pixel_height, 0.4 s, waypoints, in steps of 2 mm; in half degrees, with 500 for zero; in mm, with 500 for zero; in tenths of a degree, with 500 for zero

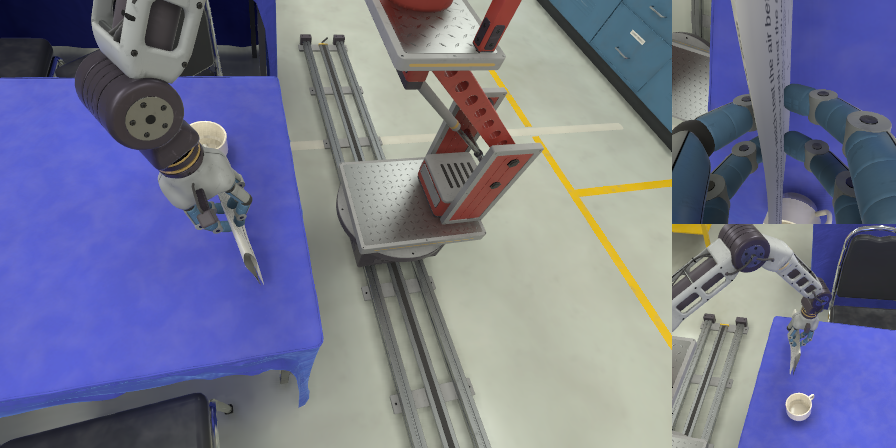R -107 508 325, 25 96 11, -86 28 -42, 0, tips 18 -9 148, 18 6 147, -18 5 148, -18 -10 147. Base. Camera 1377, 11 84 53, 99 -14 0

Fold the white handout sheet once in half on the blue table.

R230211436501500498500t500533479i500456467m500457466r500542469 B500500500
